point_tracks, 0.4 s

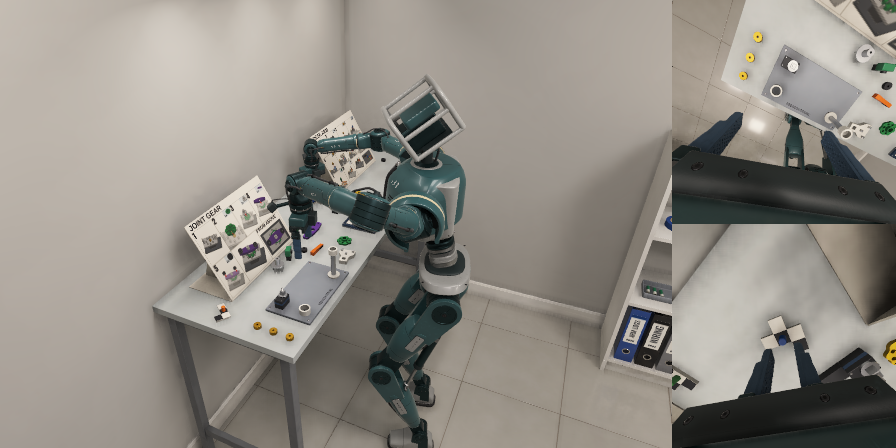R -104 -155 2219, 2 85 52, 81 -32 49, 29. L -100 61 1493, 2 85 52, 20 -52 83, 110. Base. Camera 1096, -3 -85 -52
0: (310.8, 164.8, 2.156)
1: (307.7, 190.5, 2.207)
2: (316.6, 187.4, 2.231)
10: (299.9, 208.8, 1.430)
11: (307.6, 231.5, 1.547)
12: (296.8, 255.0, 1.439)
base: (0.000, 0.000, 0.000)

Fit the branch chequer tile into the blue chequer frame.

0: (310.7, 173.8, 2.179)
1: (307.5, 199.0, 2.230)
2: (316.4, 195.9, 2.254)
10: (299.9, 208.8, 1.431)
11: (307.6, 231.5, 1.547)
12: (296.8, 255.0, 1.439)
